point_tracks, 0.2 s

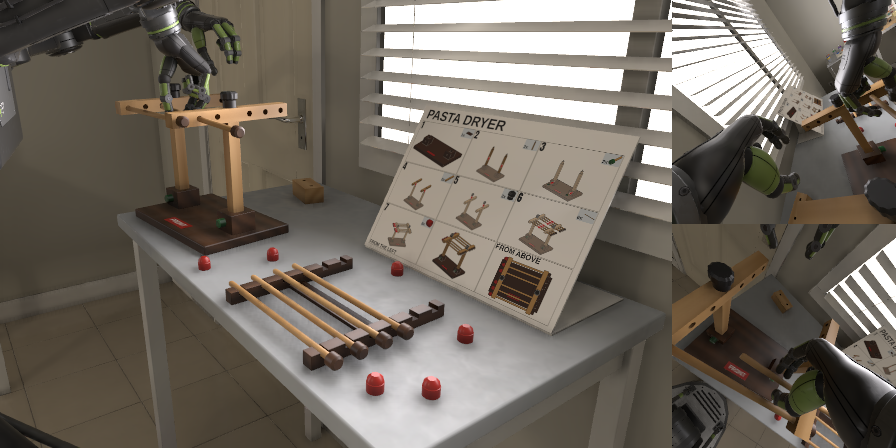R -300 -219 1058, -19 97 15, 72 3 69, 23, tips 15 28 124, 24 66 126, 6 66 125, -10 40 66, -22 39 60. L -252 -355 1226, 35 93 8, -76 23 61, 46, tips 15 -16 124, 23 -77 125, 6 -77 125, -10 -40 66, -21 -39 59. Base. Camera 401, 0 -95 -33
0: (187.5, 44.2, 1.040)
1: (167.7, 106.1, 1.043)
2: (188.3, 110.1, 1.073)
3: (0.015, 0.028, 0.124)
4: (0.024, 0.066, 0.126)
5: (0.006, 0.066, 0.125)
6: (-0.010, 0.040, 0.066)
7: (-0.022, 0.039, 0.060)
10: (201.4, 10.3, 1.217)
11: (212.0, 68.5, 1.246)
12: (230.8, 56.3, 1.206)
13: (0.015, -0.016, 0.124)
14: (0.023, -0.077, 0.125)
15: (0.006, -0.077, 0.125)
16: (-0.010, -0.040, 0.066)
17: (-0.021, -0.039, 0.059)
base: (0.000, 0.000, 0.000)

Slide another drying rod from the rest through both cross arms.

0: (187.6, 44.5, 1.040)
1: (168.6, 106.5, 1.044)
2: (187.6, 110.2, 1.072)
3: (0.015, 0.030, 0.125)
4: (0.022, 0.064, 0.126)
5: (0.005, 0.063, 0.125)
7: (-0.021, 0.039, 0.060)
10: (201.3, 10.3, 1.217)
11: (211.9, 68.5, 1.246)
12: (230.8, 56.3, 1.206)
13: (0.015, -0.017, 0.124)
14: (0.023, -0.078, 0.125)
17: (-0.021, -0.040, 0.058)
